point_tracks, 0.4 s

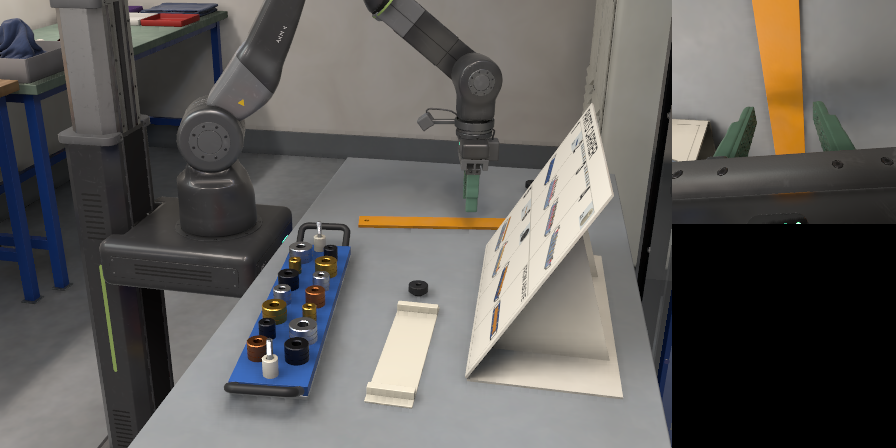R 247 -47 1482, 1 92 39, 8 -39 92, 57. Base. Camera 584, -1 -92 -38
0: (472.7, 134.7, 1.436)
1: (470.6, 205.3, 1.447)
2: (467.6, 190.3, 1.518)
base: (0.000, 0.000, 0.000)

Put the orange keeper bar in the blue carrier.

0: (471.4, 151.6, 1.449)
1: (469.4, 221.5, 1.460)
2: (466.5, 205.8, 1.531)
